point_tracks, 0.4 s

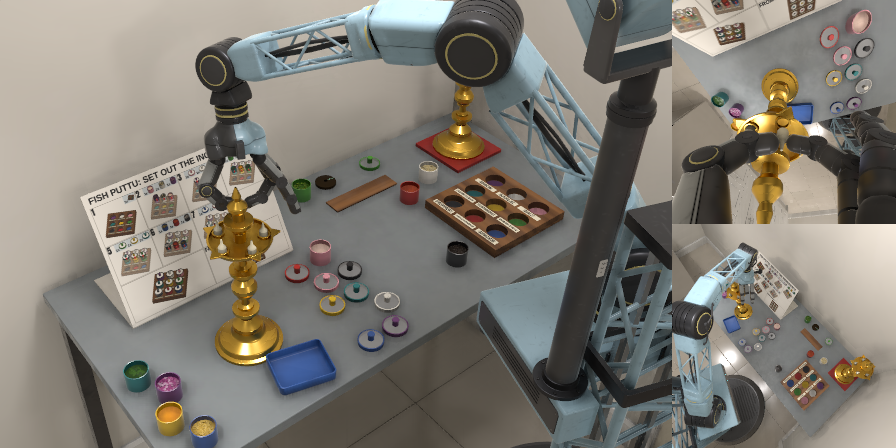R -178 -34 1577, 6 89 45, 96 -17 22, 8, tips 0 -18 158, 30 95 176, 0 13 160, -30 94 177. Base. Camera 1284, 0 -78 -63
0: (234.9, 146.6, 1.523)
1: (234.7, 206.5, 1.574)
2: (249.1, 204.1, 1.580)
3: (0.000, -0.018, 0.158)
4: (0.030, 0.095, 0.176)
5: (0.000, 0.013, 0.160)
6: (-0.030, 0.094, 0.177)
base: (0.000, 0.000, 0.000)

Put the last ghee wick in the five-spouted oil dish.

0: (235.2, 154.2, 1.532)
1: (237.0, 213.2, 1.583)
2: (247.2, 211.5, 1.588)
3: (0.000, -0.012, 0.155)
5: (0.000, 0.005, 0.156)
